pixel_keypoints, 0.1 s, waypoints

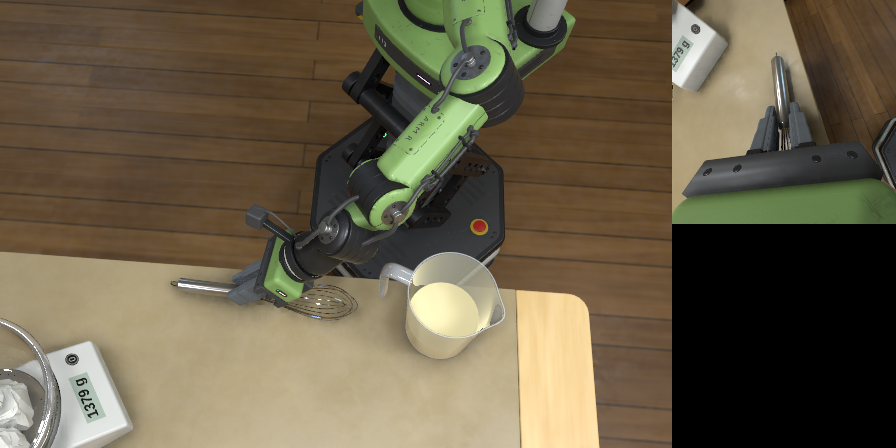R -141 96 1031, -70 36 61, 16 -75 64, 19. Camera 1002, 0 -42 -91

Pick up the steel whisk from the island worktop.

R458554499401617494409573504
